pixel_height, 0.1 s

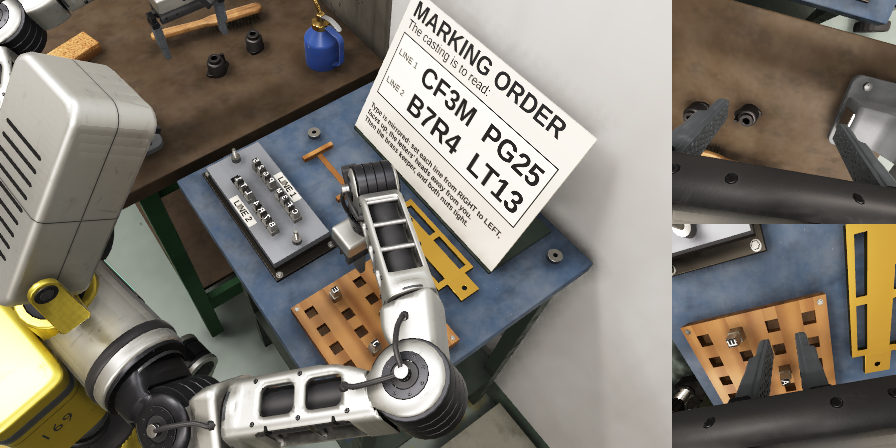R 38 844 461, 0 100 1, 83 0 56, 25. L -283 749 890, 0 100 0, -83 0 -56, 110. Base. Camera 912, -2 85 53, 100 2 0

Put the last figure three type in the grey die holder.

R393276068500500500500 L194038164 B500500500
